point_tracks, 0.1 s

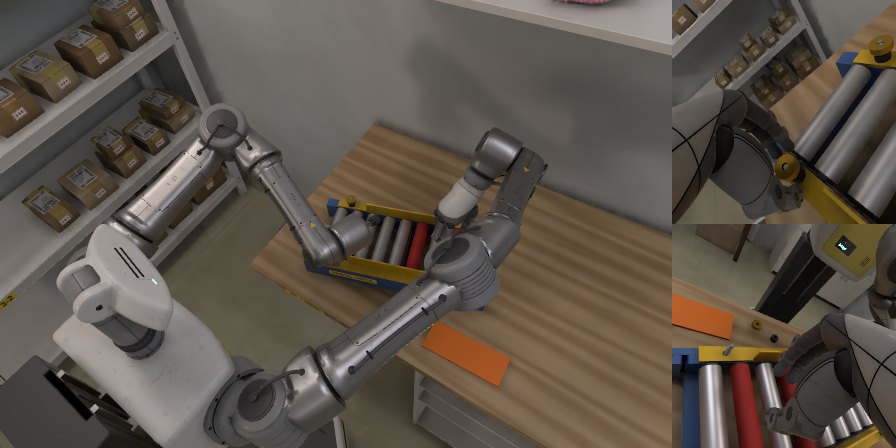R 284 27 1113, 12 58 80, -83 51 -24, 36, tips 14 24 134, 25 77 135, 7 76 135, -11 43 71. L -17 79 1196, 12 58 80, 74 49 -46, 38, tips 14 -23 134, 25 -77 136, 7 -78 136, -11 -43 71. Base. Camera 1103, -12 -58 -80
0: (458.6, 203.5, 1.017)
1: (462.9, 228.5, 1.120)
2: (445.1, 240.5, 1.107)
3: (0.014, 0.024, 0.134)
4: (0.025, 0.077, 0.135)
5: (0.007, 0.076, 0.135)
6: (-0.011, 0.043, 0.071)
10: (321.8, 227.1, 1.100)
11: (336.9, 260.0, 1.183)
12: (320.2, 248.1, 1.210)
13: (0.014, -0.023, 0.134)
14: (0.025, -0.077, 0.136)
15: (0.007, -0.078, 0.136)
16: (-0.011, -0.043, 0.071)
base: (0.000, 0.000, 0.000)

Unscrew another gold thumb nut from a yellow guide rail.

0: (458.5, 203.4, 1.017)
1: (462.8, 228.4, 1.120)
2: (444.9, 240.5, 1.106)
4: (0.026, 0.077, 0.135)
6: (-0.011, 0.043, 0.070)
10: (321.7, 227.1, 1.100)
11: (335.5, 259.1, 1.185)
12: (321.3, 249.1, 1.208)
13: (0.015, -0.027, 0.135)
14: (0.025, -0.072, 0.136)
15: (0.007, -0.073, 0.136)
